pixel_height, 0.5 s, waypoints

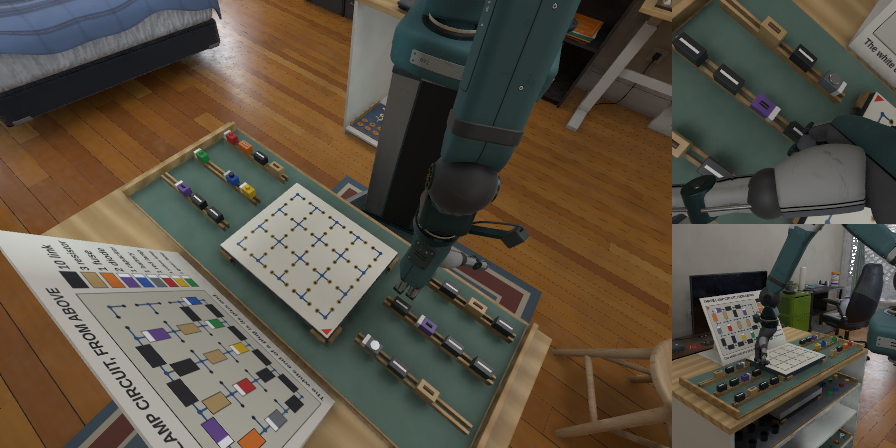R 195 505 261, 42 80 43, -56 60 -57, 65, tips 82 -9 104, 23 69 100, 5 73 105. Base. Camera 599, 4 83 56, 100 -5 0

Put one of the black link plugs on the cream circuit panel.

R428264093500500500505t471495514i500500500m500500500 B500500500
